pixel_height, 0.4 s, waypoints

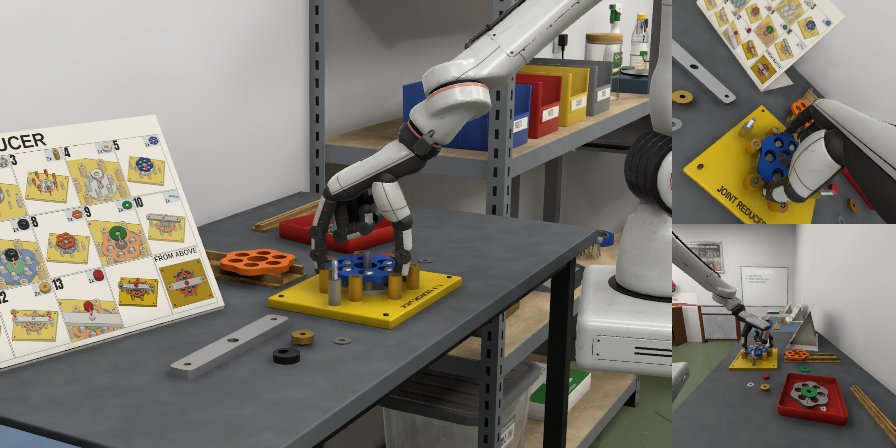R 38 450 1585, 1 100 1, -94 0 34, 68, tips 22 7 177, 22 128 178, 9 64 89, -15 61 79, -31 59 72. Base. Camera 501, 0 24 97, 100 0 0

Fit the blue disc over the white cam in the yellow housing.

R361270041500500500485t502538496i502460497m500500500r500501500l501500500 B500500500
